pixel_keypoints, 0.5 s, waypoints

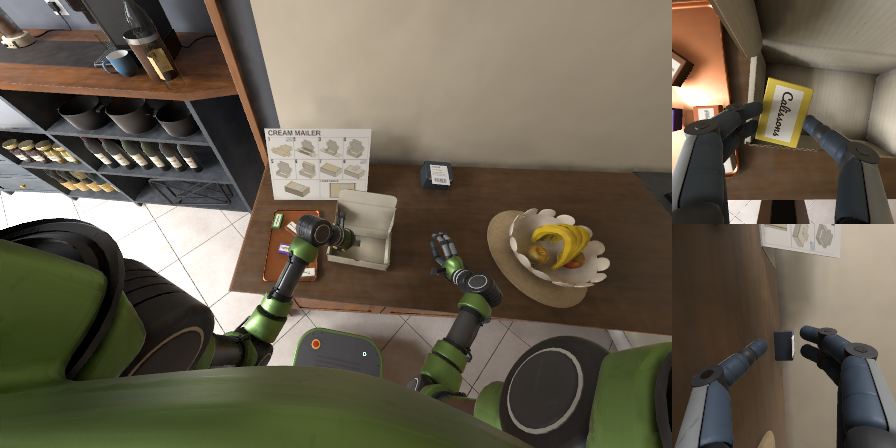R 366 61 836, -25 -76 60, -3 -61 -79, 36, tips 0 -27 145, 12 26 147, -12 26 147. L 22 65 819, 5 17 98, 99 15 -8, 43, tips 0 28 145, 12 -30 146, -12 -34 146. Base. Camera 839, 0 -51 -86

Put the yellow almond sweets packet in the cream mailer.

R616566501596530506601516495t500500500i500500500m500500500 L532519576536531563524527562t500484495i500516496m500514498 B500500500
